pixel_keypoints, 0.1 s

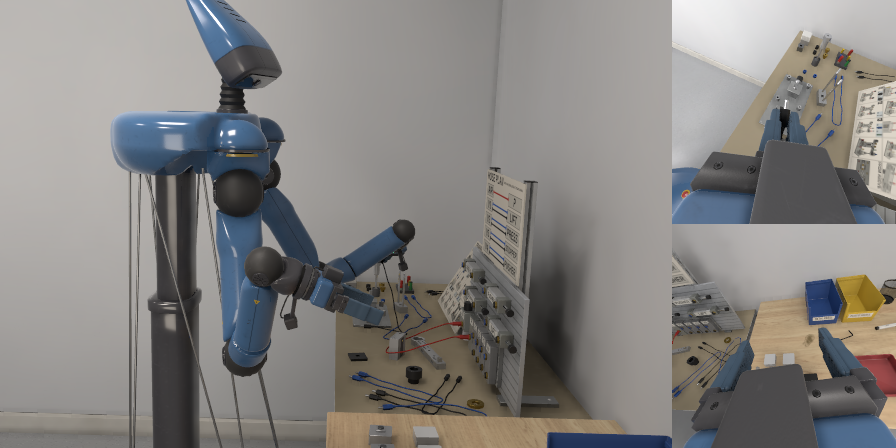R 67 164 1313, 91 38 18, 13 17 -98, 94. L 160 119 2348, -25 43 87, 96 -2 29, 14. Base. Camera 785, 3 -98 -17

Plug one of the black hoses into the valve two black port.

R477591500 L555510499551530499545530502 B500500500
